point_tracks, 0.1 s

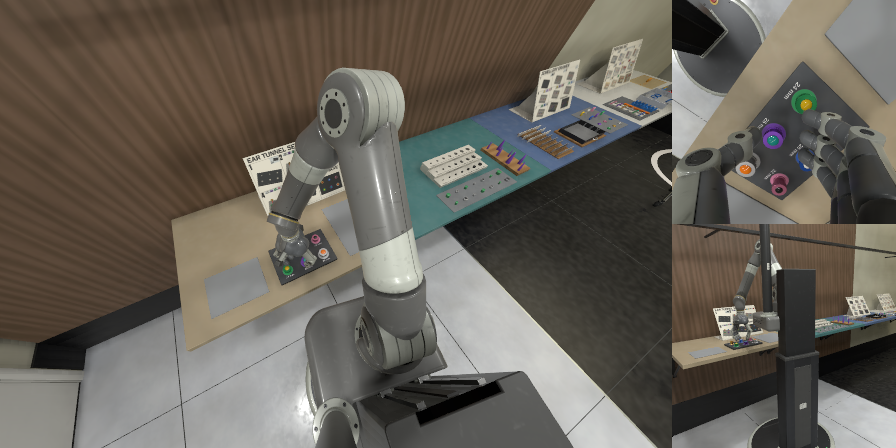R -150 136 875, -1 58 82, -91 -35 24, 51, tips 0 -42 176, 30 32 178, 0 32 178, -30 32 178. Base. Camera 871, 0 -57 -82
0: (292.0, 242.4, 0.777)
1: (304.5, 261.4, 0.867)
2: (288.8, 254.4, 0.884)
3: (0.000, -0.042, 0.176)
4: (0.030, 0.032, 0.178)
5: (0.000, 0.032, 0.178)
6: (-0.030, 0.032, 0.178)
base: (0.000, 0.000, 0.000)

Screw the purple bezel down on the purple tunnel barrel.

0: (293.7, 241.5, 0.781)
1: (306.8, 257.1, 0.879)
2: (289.8, 257.0, 0.879)
3: (0.000, -0.039, 0.176)
4: (0.030, 0.030, 0.178)
5: (0.000, 0.030, 0.178)
6: (-0.030, 0.030, 0.178)
